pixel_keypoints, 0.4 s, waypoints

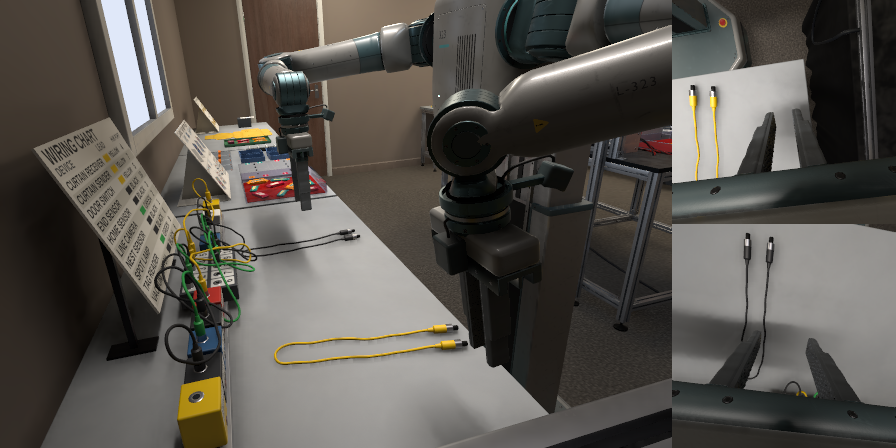R -81 -57 988, 7 93 37, 28 34 -90, 64. L 182 144 485, 22 89 40, 26 34 -90, 24. Base. Camera 447, -6 -93 -36

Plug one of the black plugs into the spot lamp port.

R480431578500477580510491586 L642550500662696500639662500 B500500500
